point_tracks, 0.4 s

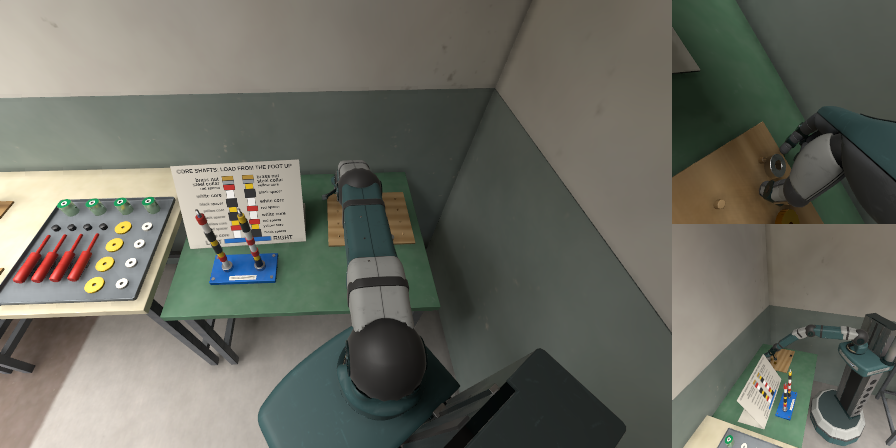R 20 -113 1237, 17 57 80, -28 -75 59, 27, tips 15 17 124, 15 76 125, 7 44 74. Base. Head -36 52. Camera 1645, 0 -62 -78
0: (335.1, 174.9, 1.140)
1: (341.6, 199.5, 1.223)
2: (338.2, 191.4, 1.251)
3: (0.015, 0.017, 0.124)
4: (0.015, 0.076, 0.125)
5: (0.007, 0.044, 0.074)
base: (0.000, 0.000, 0.000)
head: (-0.621, 0.902)

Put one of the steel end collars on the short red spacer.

0: (335.1, 174.8, 1.140)
1: (341.3, 198.8, 1.225)
2: (338.5, 191.9, 1.248)
3: (0.015, 0.022, 0.124)
4: (0.015, 0.071, 0.125)
